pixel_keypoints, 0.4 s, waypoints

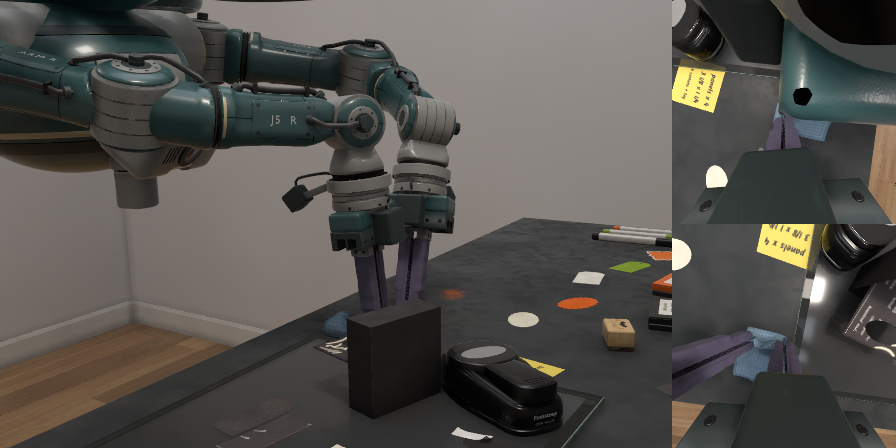R 47 116 830, 13 98 17, -54 21 -82, 2. L 83 104 872, -11 99 -12, -92 -6 40, 3. Camera 300, -3 -98 -20

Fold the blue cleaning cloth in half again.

R523497493541651491533659495 L577481495557631496578635493
